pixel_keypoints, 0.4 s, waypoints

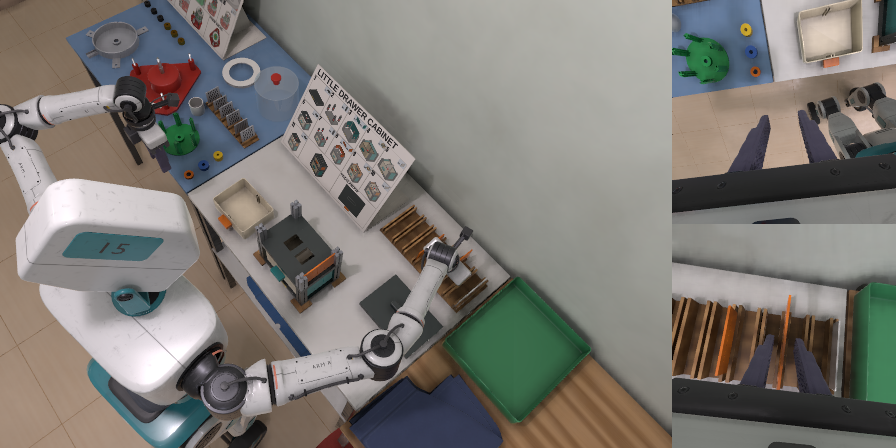R 332 119 1464, 31 16 94, 62 71 -33, 32. L -462 -168 1356, -5 45 89, 63 71 -32, 44. Base. Camera 1402, 5 -45 -89

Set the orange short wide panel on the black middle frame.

R609557507608553506620573506 L312363500 B500500500
